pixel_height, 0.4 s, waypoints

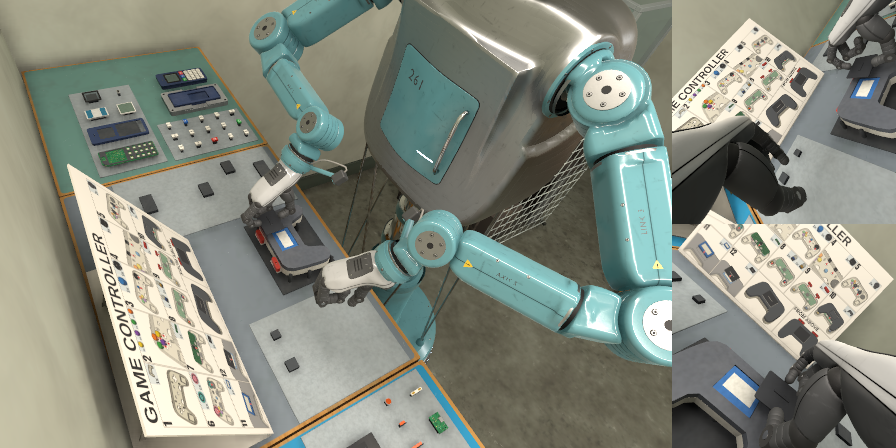R -31 701 585, 1 100 -3, -86 -1 -52, 23, tips 17 20 107, 17 72 108, 6 45 64. L 103 646 381, 0 100 0, 99 0 12, 21, tips 15 -22 124, 15 -72 125, 7 -43 74. Base. Camera 756, 12 76 64, 99 -15 0

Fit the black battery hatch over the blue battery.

R283235049499500500485t500503499i500496498m500500500 L337300110500500500501t500500500i500500500m500500500 B500500500
